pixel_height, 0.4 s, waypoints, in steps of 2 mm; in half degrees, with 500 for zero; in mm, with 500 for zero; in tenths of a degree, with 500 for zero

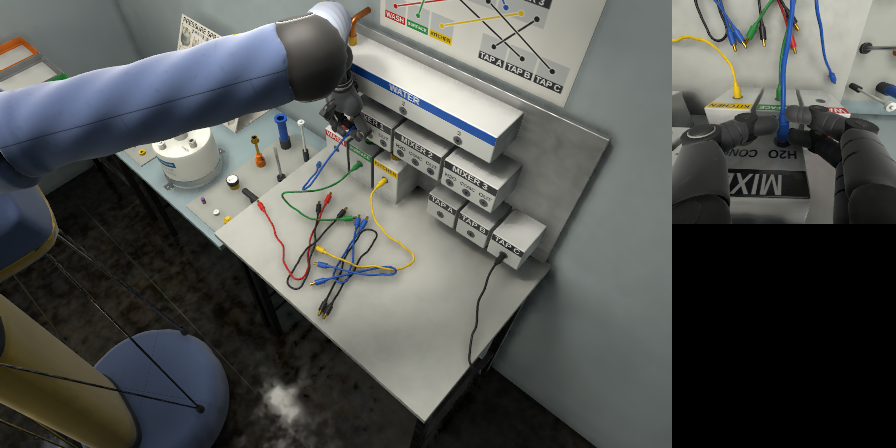R -18 940 1020, 8 99 8, -71 0 71, 7, tips 0 -17 158, 15 10 160, -15 15 159. Base. Camera 1961, -5 80 60, 100 6 0

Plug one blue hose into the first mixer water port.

R349132510500500500512t500496500i500510500m500506501 B500500500
